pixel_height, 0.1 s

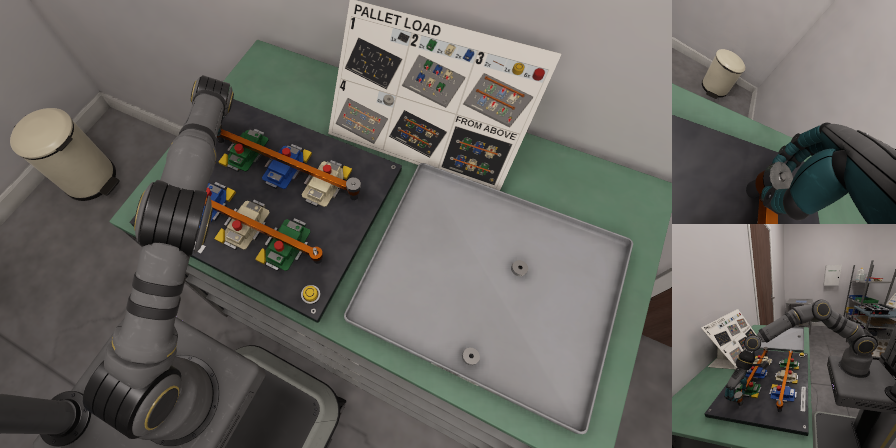R -333 794 646, 0 100 0, -52 0 85, 22, tips 13 24 103, 20 58 105, 5 59 104. Base. Camera 869, -6 90 44, 100 7 0

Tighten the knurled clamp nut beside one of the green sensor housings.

R213126076500507500484t503530487i498484495m499487496 B500500500
